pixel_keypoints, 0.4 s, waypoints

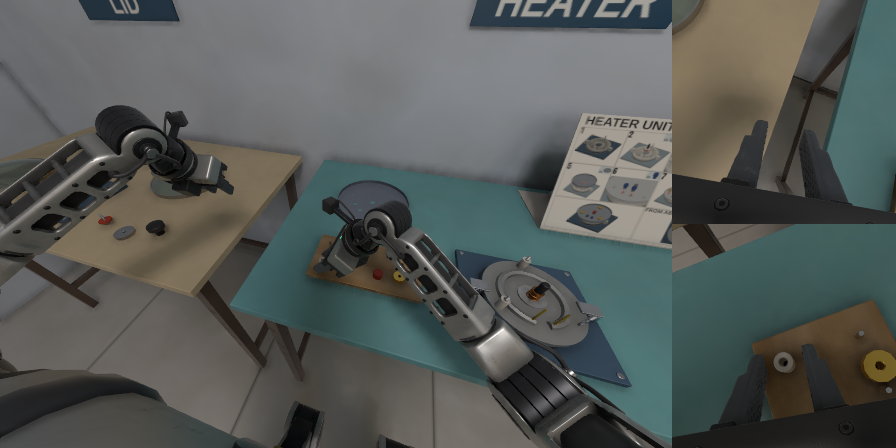R -29 85 515, -54 42 73, 40 -63 66, 33. L -266 -82 516, 7 19 98, 99 9 -9, 30. Base. Head 17 44. Camera 1255, 0 -72 -70

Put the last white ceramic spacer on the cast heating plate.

R518525500483561515489546486 L346410500 B500500500
